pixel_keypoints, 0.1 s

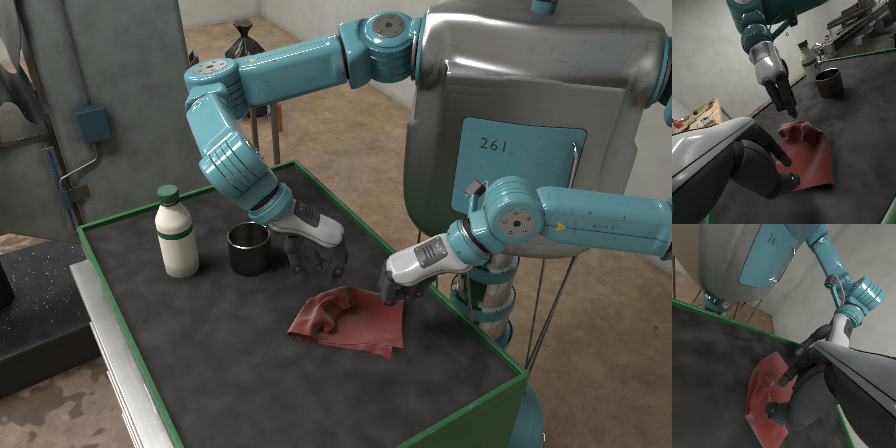R -26 76 906, 0 80 60, 100 5 -7, 15, tips 15 26 124, 15 68 125, 6 44 74. L 96 110 892, -13 65 75, 96 -12 26, 4, tips 15 -33 124, 16 -61 125, 6 -44 74. Camera 687, 0 -80 -61

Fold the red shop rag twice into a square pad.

R480477500471573500492575500t500501500i500500500m500500500 L587550488572615494555623489t500502500i500498500m500500501
